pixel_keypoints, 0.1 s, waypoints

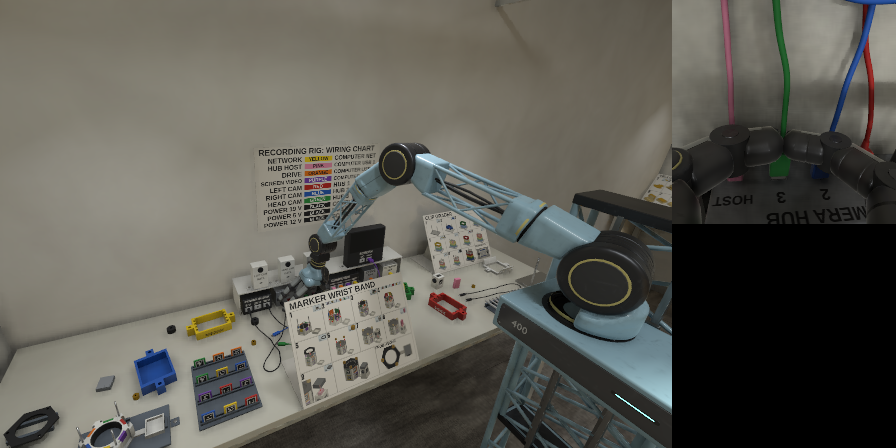R -113 315 1332, -23 88 42, -86 3 -52, 0, tips 0 -13 159, 30 114 166, 0 9 161, -30 114 166. Base. Camera 1636, 5 -92 -39

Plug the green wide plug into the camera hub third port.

R478576505474611505470612505t500504498i500502498m500494497r500502498 B500500500
